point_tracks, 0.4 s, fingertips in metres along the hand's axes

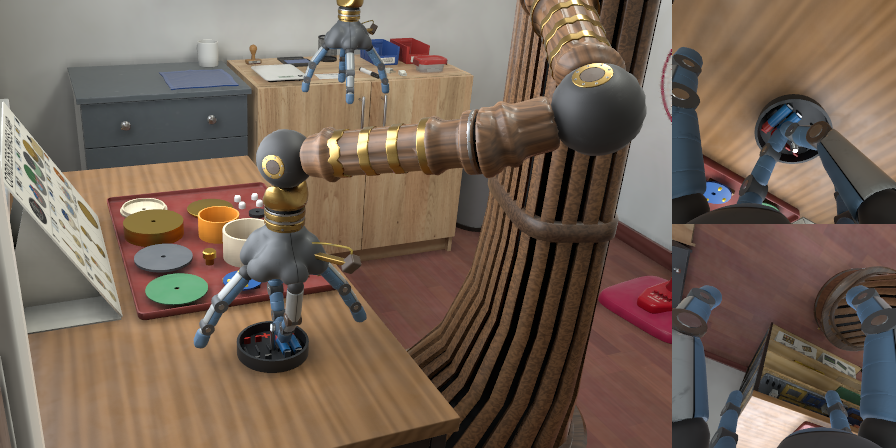R 27 -375 2050, -4 91 42, 9 42 -90, 195, tips 0 -110 179, 109 0 179, 0 109 179, -109 0 179. L -82 164 1168, -4 91 42, 35 41 -84, 0, tips 0 7 179, 128 0 171, 0 -6 179, -128 0 170. Base. Camera 681, 4 -91 -42
0: (346.8, 41.7, 2.000)
1: (341.1, 76.3, 2.147)
2: (348.8, 96.5, 1.953)
3 thumb: (0.000, -0.110, 0.179)
4 index: (0.109, 0.000, 0.179)
5 middle: (0.000, 0.109, 0.179)
6 ring: (-0.109, 0.000, 0.179)
10: (283.2, 260.2, 1.118)
11: (284.0, 331.9, 1.160)
12: (280.3, 325.2, 1.177)
13 thumb: (0.000, 0.007, 0.179)
14 index: (0.128, 0.000, 0.171)
15 middle: (0.000, -0.006, 0.179)
16 ring: (-0.128, 0.000, 0.170)
base: (0.000, 0.000, 0.000)

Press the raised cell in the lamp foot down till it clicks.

0: (346.7, 41.7, 2.000)
1: (341.0, 76.3, 2.147)
2: (348.8, 96.5, 1.953)
10: (283.6, 265.5, 1.121)
11: (284.5, 336.8, 1.163)
12: (280.8, 330.0, 1.180)
13 thumb: (0.000, -0.015, 0.164)
14 index: (0.120, 0.000, 0.175)
15 middle: (0.000, 0.025, 0.155)
16 ring: (-0.117, 0.000, 0.176)
